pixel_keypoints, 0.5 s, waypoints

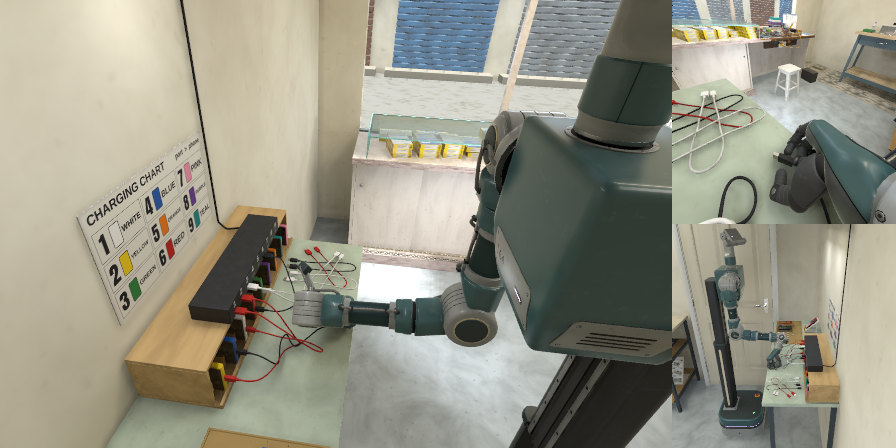R -4 241 989, -21 46 86, 94 -16 31, 11, tips 18 27 106, 18 64 107, 6 43 70, -9 40 63, -22 40 57. Base. Camera 731, 3 -84 -54

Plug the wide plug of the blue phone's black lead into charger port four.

R516608504498630502512625505t499494501i499507500m500500504r500499502l500500502 B500500500
